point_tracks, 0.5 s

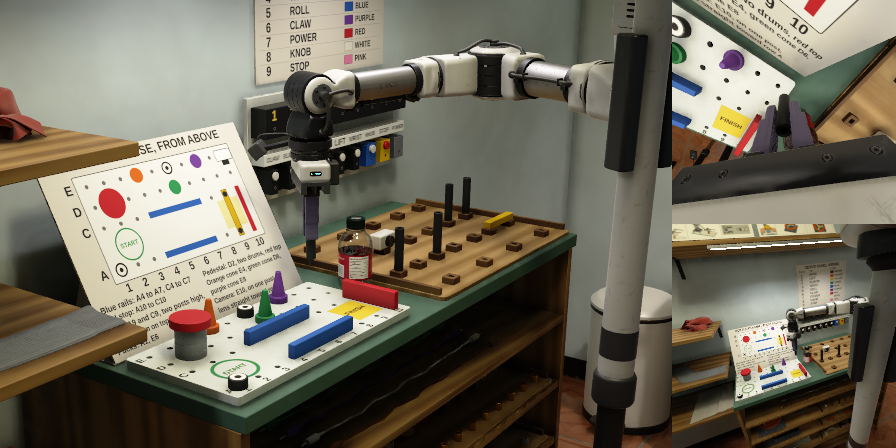R -41 10 1664, 0 96 27, -18 -27 95, 15. Base. Camera 568, 1 -96 -27
0: (309.2, 156.8, 1.632)
1: (311.2, 232.1, 1.648)
2: (307.8, 226.2, 1.681)
base: (0.000, 0.000, 0.000)

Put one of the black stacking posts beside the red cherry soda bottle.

0: (308.3, 174.8, 1.627)
1: (309.5, 249.0, 1.649)
2: (307.8, 245.4, 1.668)
